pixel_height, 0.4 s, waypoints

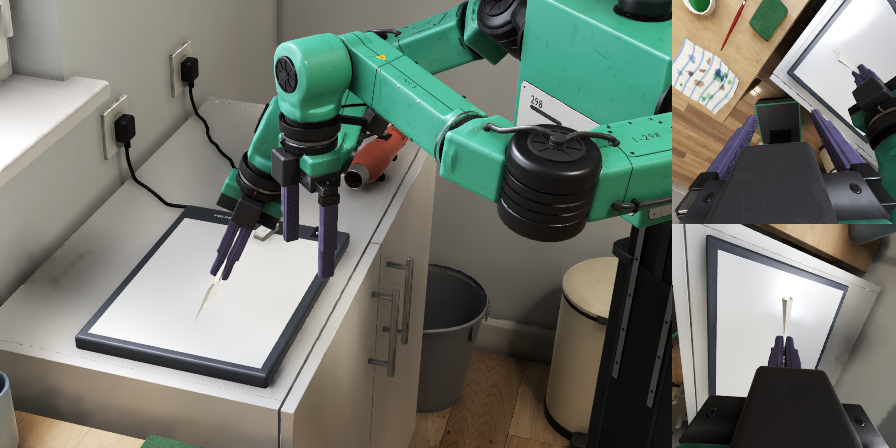R -129 802 1259, -36 93 6, -92 -37 14, 2. L -14 692 1134, 0 100 0, -48 0 88, 80. Camera 896, 1 50 87, 100 -3 0

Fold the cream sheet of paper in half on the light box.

R223277080506500536502 L307248204500500500500
